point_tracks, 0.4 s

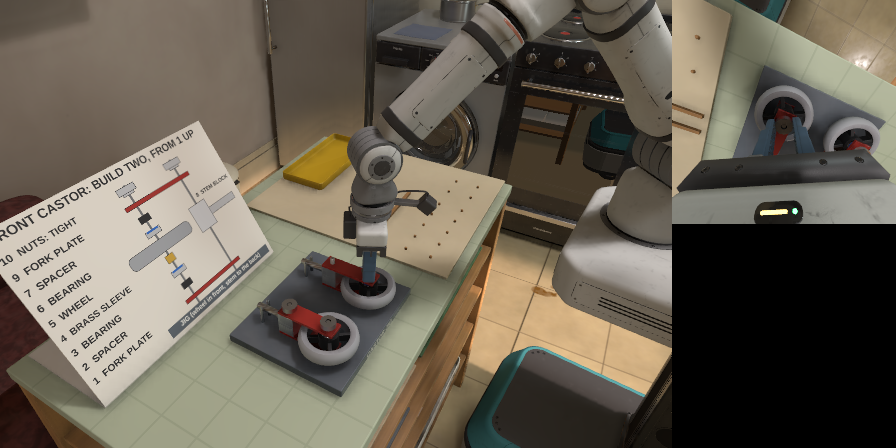R 57 79 857, 0 81 59, -3 59 -81, 24. Camera 1453, -1 -81 -59
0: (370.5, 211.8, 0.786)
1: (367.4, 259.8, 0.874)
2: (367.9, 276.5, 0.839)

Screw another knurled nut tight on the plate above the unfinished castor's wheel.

0: (370.4, 211.9, 0.786)
1: (369.4, 261.9, 0.870)
2: (365.8, 274.3, 0.844)
